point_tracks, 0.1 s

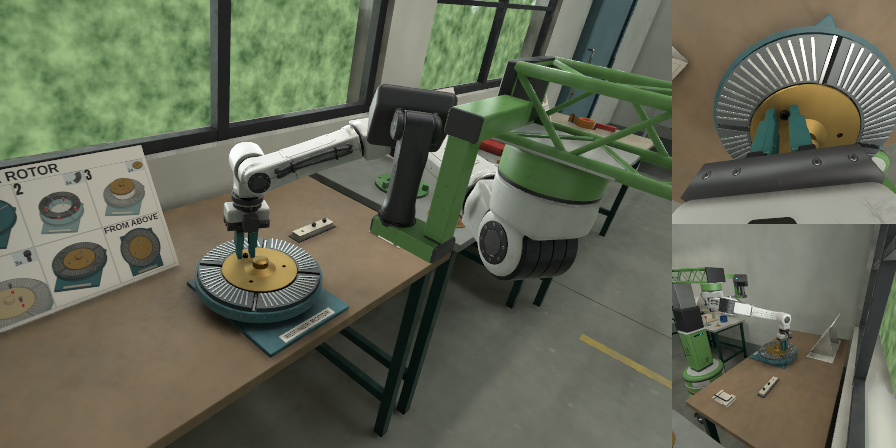R -213 64 1097, -13 87 48, 92 -9 39, 19. Base. Camera 700, 13 -86 -49
0: (246.2, 205.2, 1.039)
1: (236.2, 251.2, 1.089)
2: (252.5, 249.4, 1.104)
base: (0.000, 0.000, 0.000)

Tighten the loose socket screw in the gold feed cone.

0: (245.9, 205.3, 1.039)
1: (240.9, 251.8, 1.090)
2: (247.7, 249.0, 1.104)
